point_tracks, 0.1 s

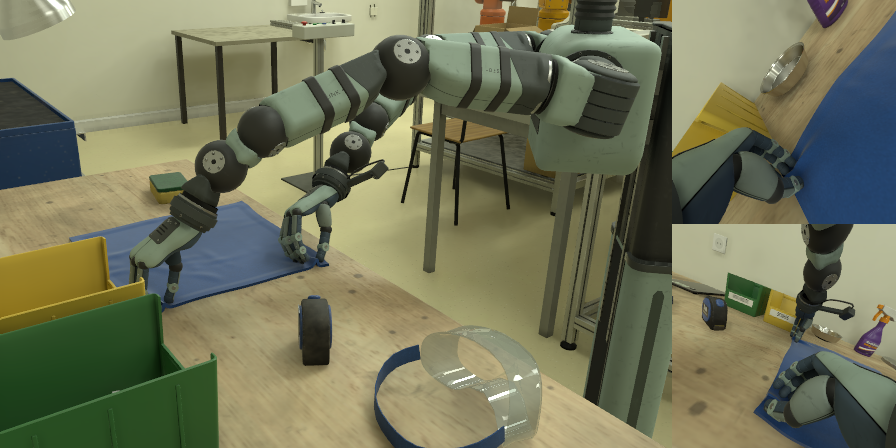R -38 48 1057, 9 98 -17, -87 -1 -50, 14, tips 13 26 105, 18 53 105, 3 52 105, -10 56 102. L -243 101 931, -2 93 37, 83 -19 52, 12, tips 12 -26 105, 18 -50 106, 3 -50 105, -10 -49 102. Camera 1363, 1 -93 -38
0: (304.6, 179.2, 1.078)
1: (320.2, 253.8, 1.066)
2: (301.1, 254.1, 1.049)
3: (0.013, 0.026, 0.105)
4: (0.018, 0.053, 0.105)
5: (0.003, 0.052, 0.105)
6: (-0.010, 0.056, 0.102)
10: (150.1, 215.1, 0.886)
11: (168.6, 293.9, 0.939)
12: (146.3, 299.7, 0.923)
13: (0.012, -0.026, 0.105)
14: (0.018, -0.050, 0.106)
15: (0.003, -0.050, 0.105)
16: (-0.010, -0.049, 0.102)

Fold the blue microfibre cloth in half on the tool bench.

0: (303.6, 182.6, 1.077)
1: (317.7, 257.2, 1.064)
2: (303.1, 257.7, 1.051)
3: (0.012, 0.031, 0.105)
4: (0.018, 0.049, 0.105)
5: (0.003, 0.047, 0.105)
6: (-0.011, 0.052, 0.102)
10: (152.3, 217.9, 0.889)
11: (167.5, 297.1, 0.939)
12: (152.6, 301.1, 0.928)
13: (0.013, -0.032, 0.105)
14: (0.018, -0.044, 0.106)
15: (0.004, -0.046, 0.106)
16: (-0.010, -0.044, 0.102)
